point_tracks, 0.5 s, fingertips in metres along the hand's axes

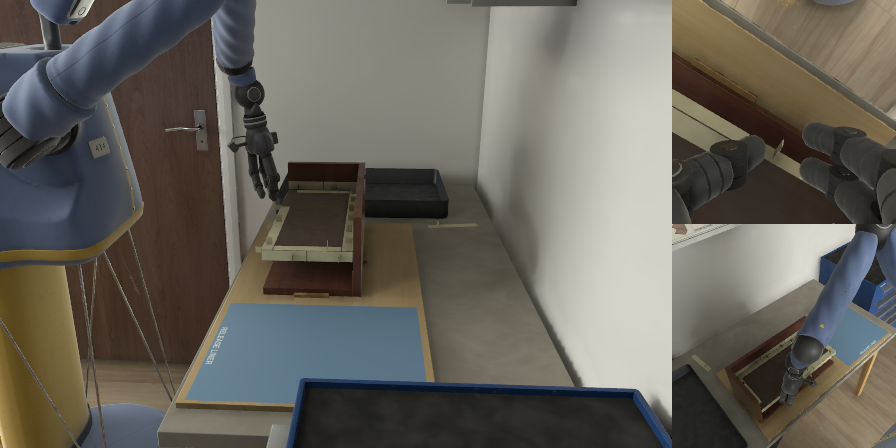R -180 -89 1684, 15 93 34, -43 -24 87, 27, tips 0 -26 177, 15 24 178, -15 24 178. Base. Camera 649, 0 -94 -34
0: (259.6, 146.9, 1.644)
1: (271.2, 191.7, 1.664)
2: (265.3, 188.3, 1.705)
3 thumb: (0.000, -0.026, 0.177)
4 index: (0.015, 0.024, 0.178)
5 middle: (-0.015, 0.024, 0.178)
base: (0.000, 0.000, 0.000)

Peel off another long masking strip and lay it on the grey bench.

0: (261.3, 151.0, 1.648)
1: (272.1, 195.3, 1.672)
2: (267.7, 192.6, 1.703)
3 thumb: (0.000, -0.020, 0.177)
4 index: (0.015, 0.019, 0.178)
5 middle: (-0.015, 0.019, 0.178)
